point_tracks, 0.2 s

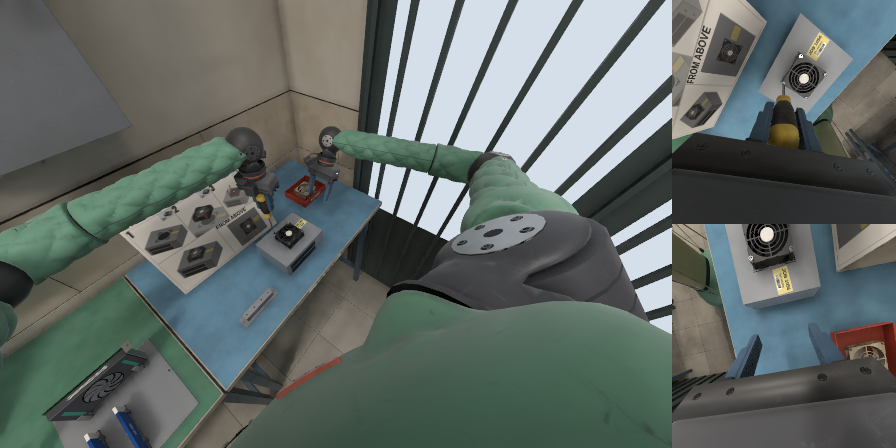R -70 -118 879, -26 84 48, -81 -46 36, 66. L -225 -59 713, 0 64 77, 96 22 -18, 29. Base. Head -38 50. Camera 767, 0 -64 -77
0: (324.4, 163.4, 0.821)
1: (325.9, 197.5, 0.863)
2: (308.7, 188.5, 0.894)
10: (253.8, 174.0, 0.620)
11: (271.3, 206.0, 0.708)
12: (257.4, 202.9, 0.717)
base: (0.000, 0.000, 0.000)
head: (-0.664, 0.872)

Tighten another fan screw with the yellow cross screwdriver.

0: (324.4, 163.4, 0.821)
1: (325.9, 197.5, 0.864)
2: (308.7, 188.5, 0.894)
10: (253.5, 175.0, 0.623)
11: (266.5, 206.6, 0.711)
12: (262.1, 204.0, 0.719)
